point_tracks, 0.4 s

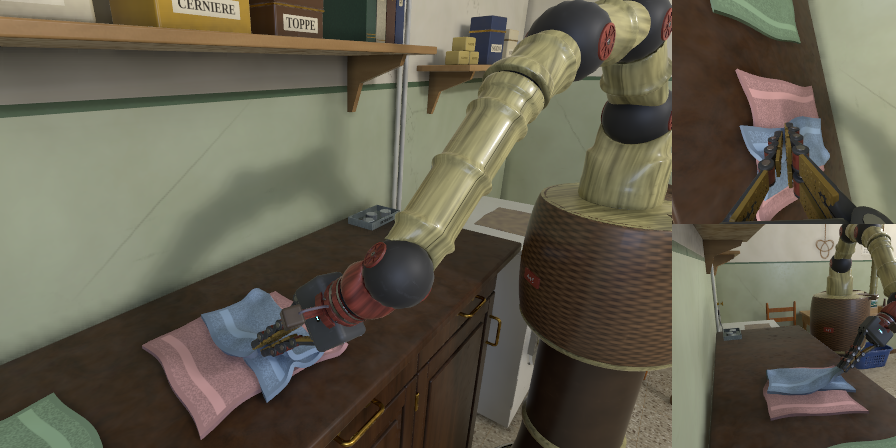R -105 191 644, -64 48 60, -39 -88 29, 3. Camera 493, -1 -93 -36
0: (315.4, 317.5, 0.573)
1: (271.5, 350.1, 0.641)
2: (266.6, 336.3, 0.648)

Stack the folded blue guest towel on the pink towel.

0: (330.7, 327.2, 0.567)
1: (279.5, 351.3, 0.637)
2: (275.2, 338.9, 0.640)
